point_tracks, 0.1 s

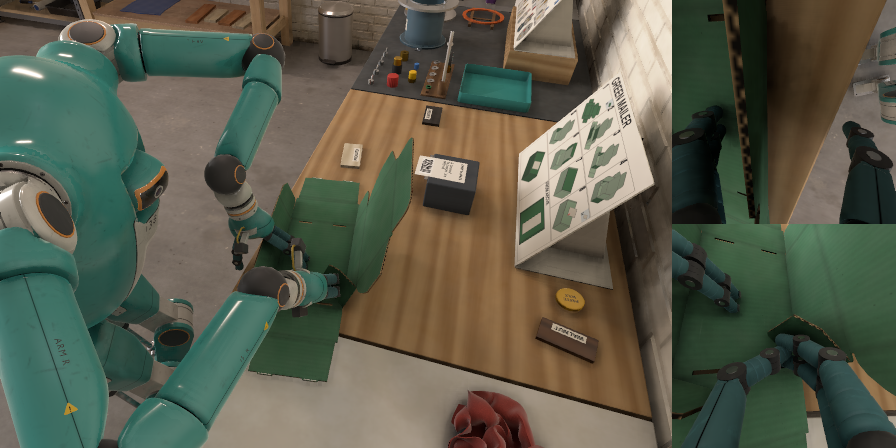R -20 117 884, 36 9 93, 93 -11 -35, 0, tips 0 0 142, 12 -1 145, -12 -1 144. L -138 81 988, 26 72 64, -96 9 28, 126, tips 0 75 145, 12 -74 146, -12 -74 147. Base. Camera 742, 1 -72 -70
0: (296.7, 287.4, 0.772)
1: (319.4, 285.3, 0.887)
2: (329.2, 284.6, 0.880)
3: (0.000, 0.000, 0.142)
4: (0.012, -0.001, 0.145)
5: (-0.012, -0.001, 0.144)
10: (248.2, 220.0, 0.910)
11: (238.5, 263.5, 1.008)
12: (301.9, 258.8, 0.967)
13: (0.000, 0.075, 0.145)
14: (0.012, -0.074, 0.146)
15: (-0.012, -0.074, 0.147)
base: (0.000, 0.000, 0.000)

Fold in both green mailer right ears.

0: (296.4, 282.6, 0.778)
1: (320.7, 283.1, 0.892)
2: (330.5, 283.3, 0.884)
3: (0.000, 0.015, 0.132)
4: (0.012, -0.015, 0.137)
5: (-0.012, -0.015, 0.136)
10: (251.0, 222.1, 0.916)
11: (240.0, 264.1, 1.012)
12: (300.1, 261.8, 0.978)
13: (0.000, 0.076, 0.146)
14: (0.012, -0.065, 0.150)
15: (-0.012, -0.065, 0.150)
